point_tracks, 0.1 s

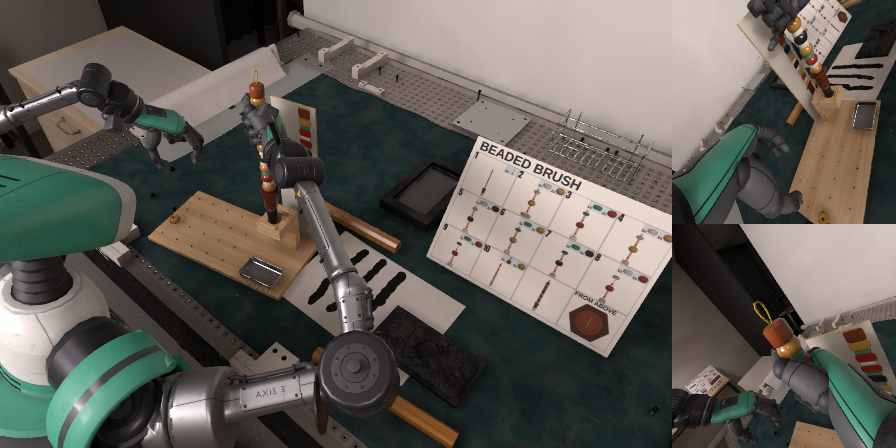R -192 -183 933, -88 -9 47, 39 -71 59, 0, tips 53 84 80, 21 46 76, 6 39 65, -10 35 62, -28 89 109. L -340 -137 1072, 1 69 72, -93 26 -25, 56, tips 15 -11 124, 24 -82 125, 6 -82 125, -10 -40 66, -21 -39 59. Base. Camera 1706, -1 -70 -72
0: (285.5, 124.9, 0.876)
1: (229.6, 128.3, 0.927)
2: (235.1, 122.0, 0.939)
3: (0.053, 0.084, 0.080)
4: (0.021, 0.046, 0.076)
5: (0.006, 0.039, 0.065)
6: (-0.010, 0.035, 0.062)
7: (-0.028, 0.089, 0.109)
10: (162.7, 111.5, 0.986)
11: (159.1, 163.3, 1.063)
12: (194.7, 155.1, 1.081)
13: (0.015, -0.011, 0.124)
14: (0.024, -0.082, 0.125)
15: (0.006, -0.082, 0.125)
16: (-0.010, -0.040, 0.066)
17: (-0.021, -0.039, 0.059)
base: (0.000, 0.000, 0.000)

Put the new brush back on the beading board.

0: (286.2, 132.7, 0.887)
1: (231.1, 135.8, 0.939)
2: (236.4, 129.5, 0.950)
3: (0.050, 0.087, 0.078)
4: (0.021, 0.046, 0.075)
5: (0.005, 0.040, 0.063)
6: (-0.010, 0.038, 0.058)
7: (-0.027, 0.089, 0.109)
10: (162.8, 111.5, 0.986)
11: (159.1, 163.3, 1.063)
12: (194.6, 155.2, 1.081)
13: (0.015, -0.012, 0.124)
15: (0.007, -0.082, 0.125)
17: (-0.021, -0.040, 0.059)
